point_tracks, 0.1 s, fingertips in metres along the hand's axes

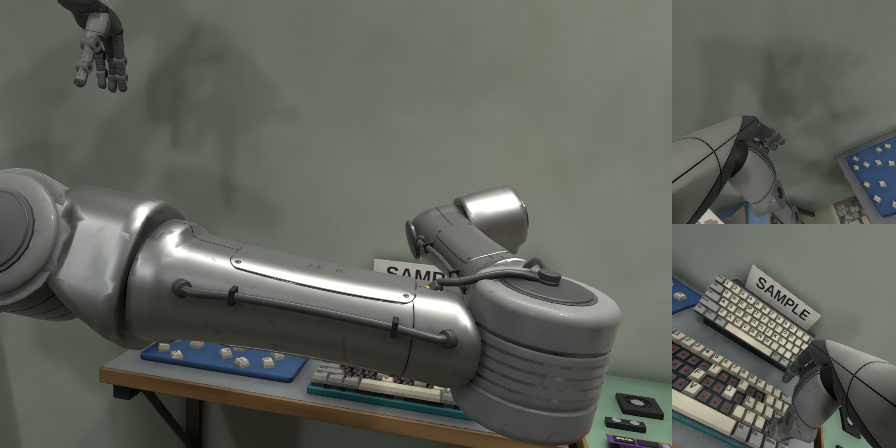R 197 181 901, -7 98 16, 31 -13 94, 34, tips 13 16 134, 16 86 135, 6 47 81, -11 43 72. L -372 -227 979, -7 98 17, -5 17 -98, 104, tips 9 10 133, 25 -112 135, 6 -113 135, -11 -113 131. Base. Camera 407, 6 -98 -17
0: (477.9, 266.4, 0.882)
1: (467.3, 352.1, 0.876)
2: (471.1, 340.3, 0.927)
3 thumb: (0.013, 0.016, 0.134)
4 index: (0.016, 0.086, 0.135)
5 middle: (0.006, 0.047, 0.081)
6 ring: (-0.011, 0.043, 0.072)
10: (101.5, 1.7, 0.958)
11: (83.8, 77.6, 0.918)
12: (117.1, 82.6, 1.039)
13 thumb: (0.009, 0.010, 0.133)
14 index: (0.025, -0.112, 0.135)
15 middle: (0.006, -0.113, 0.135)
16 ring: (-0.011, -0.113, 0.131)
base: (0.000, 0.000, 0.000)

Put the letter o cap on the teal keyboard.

0: (477.2, 273.0, 0.887)
1: (467.3, 356.7, 0.887)
2: (470.2, 347.1, 0.927)
3 thumb: (0.014, 0.024, 0.134)
4 index: (0.016, 0.075, 0.135)
5 middle: (0.006, 0.047, 0.080)
6 ring: (-0.010, 0.043, 0.072)
10: (101.4, 1.5, 0.958)
11: (83.6, 77.5, 0.917)
12: (116.9, 82.5, 1.039)
